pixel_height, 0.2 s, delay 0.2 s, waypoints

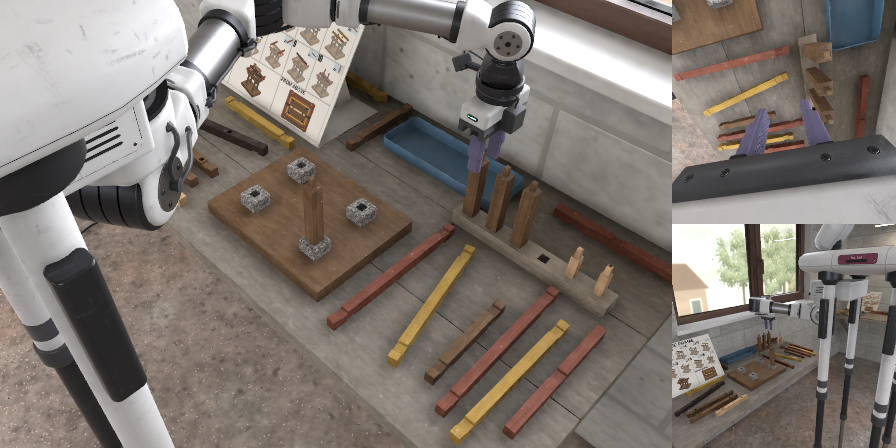R 234 689 822, -1 100 0, 71 1 70, 40. Base. Camera 925, -1 72 70, 100 1 0

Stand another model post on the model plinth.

R534163218500501499500 B500499500
